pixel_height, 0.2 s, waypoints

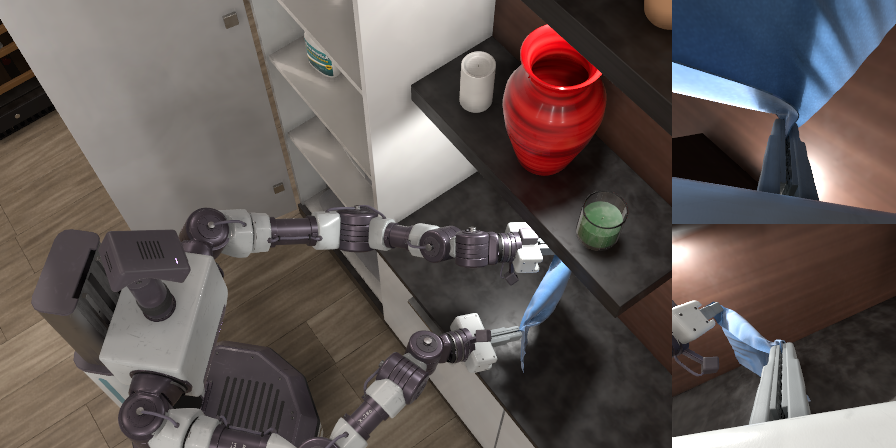R 228 1717 683, 91 30 29, 30 0 -95, 2. L 358 1717 879, 98 20 9, -14 24 96, 2. Camera 2037, -8 87 49, 100 9 0

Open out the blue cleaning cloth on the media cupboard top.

R518332318500500500498 L580249319510508502498
